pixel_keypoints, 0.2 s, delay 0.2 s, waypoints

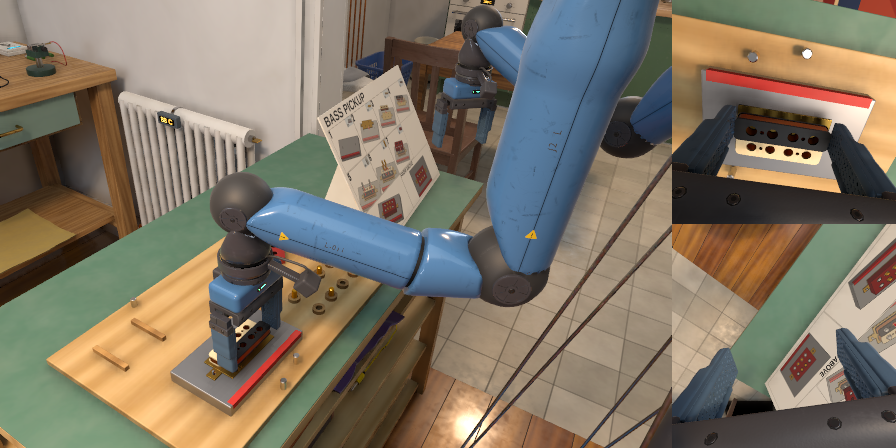R 261 -181 1065, -5 84 54, -95 12 -28, 94. L -122 164 721, -5 84 54, -52 44 -73, 87. Base. Camera 598, 5 -84 -54

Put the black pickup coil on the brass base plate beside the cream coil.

R633287500 L410579508392709513435647502 B500500499
